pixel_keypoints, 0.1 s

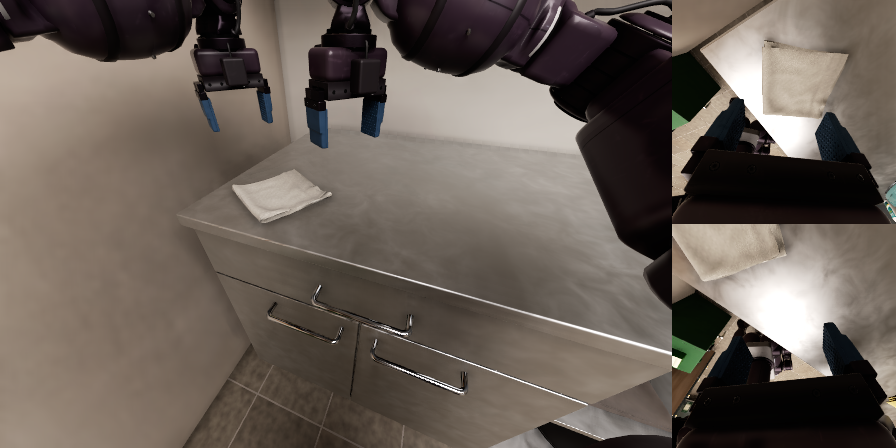R 16 -145 352, 0 79 62, 84 -33 43, 88. L -179 -199 422, 0 78 63, 83 -35 43, 88. Camera 1165, 0 -79 -61

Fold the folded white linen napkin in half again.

R512209499478369495537353501 L384216499432336499374348498
